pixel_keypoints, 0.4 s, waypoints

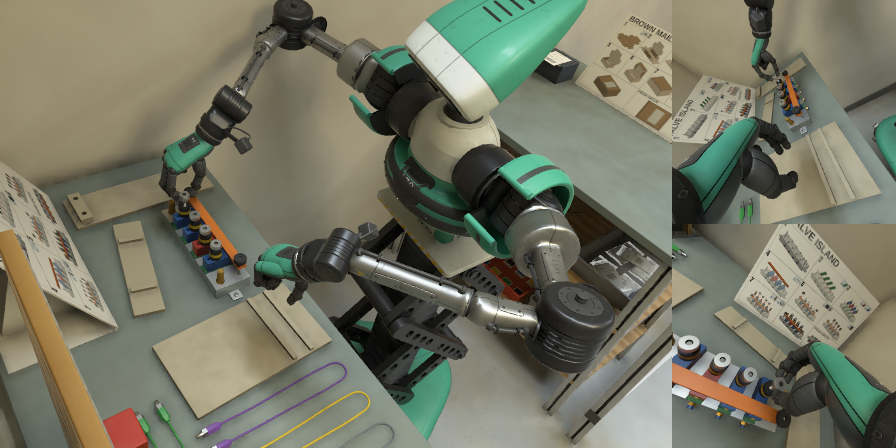R -324 -66 1211, -18 71 68, -84 25 -48, 15, tips 15 32 124, 23 62 125, 6 61 125, -10 43 56, -22 41 51. L -96 118 1011, -18 71 68, 71 57 -41, 34, tips 15 -23 124, 23 -71 125, 6 -71 125, -10 -40 66, -21 -39 60. Base. Camera 1801, 16 -71 -68

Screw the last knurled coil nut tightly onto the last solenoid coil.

R348388501353453498344456504t499512497i499495499m500493497r500499500l501499501 L454528500t500500500i500500500r500500500l499500499 B500500500
